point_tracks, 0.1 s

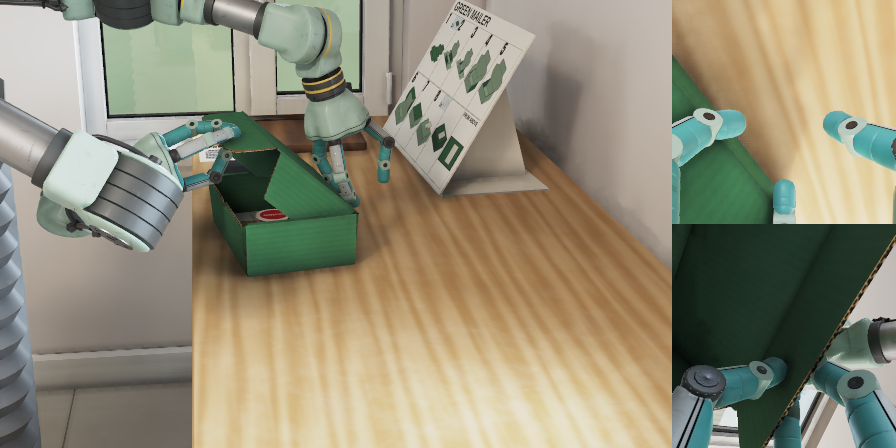R -146 -120 1499, 88 -40 27, -25 -86 -44, 0, tips 0 -6 144, 6 6 146, -4 6 146. L 32 -57 1590, 29 86 42, 90 -39 17, 63, tips 0 40 146, 34 -19 147, -35 -20 147. Base. Camera 1355, 0 -94 -34
0: (150.0, 169.7, 1.466)
1: (231.9, 143.1, 1.504)
2: (227.7, 130.1, 1.495)
3: (0.000, -0.006, 0.144)
4: (0.006, 0.006, 0.146)
5: (-0.004, 0.006, 0.146)
10: (332.5, 110.6, 1.539)
11: (381.9, 173.4, 1.597)
12: (331.0, 195.2, 1.583)
13: (0.000, 0.040, 0.146)
14: (0.034, -0.019, 0.147)
15: (-0.035, -0.020, 0.147)
base: (0.000, 0.000, 0.000)

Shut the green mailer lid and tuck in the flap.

0: (154.2, 176.9, 1.472)
1: (238.8, 158.6, 1.515)
2: (227.5, 126.2, 1.493)
3: (0.000, 0.014, 0.130)
4: (-0.023, -0.013, 0.120)
5: (0.025, -0.014, 0.118)
10: (332.5, 113.3, 1.540)
11: (382.7, 175.8, 1.597)
12: (330.5, 198.2, 1.582)
14: (0.034, -0.025, 0.147)
15: (-0.034, -0.021, 0.147)
base: (0.000, 0.000, 0.001)
